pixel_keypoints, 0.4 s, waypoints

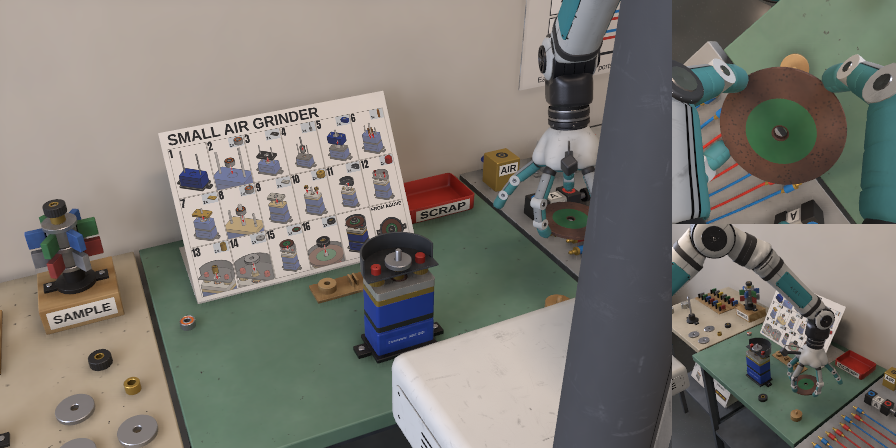R 366 -10 1143, 12 93 36, -33 -30 89, 158, tips 0 -56 146, 54 -16 146, 68 93 131, -69 95 129, -54 -16 146. Base. Camera 775, -5 -85 -53

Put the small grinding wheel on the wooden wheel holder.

R723435513761570514694517509t500501500i493500499m501501499r500500500l507500499 B500500500
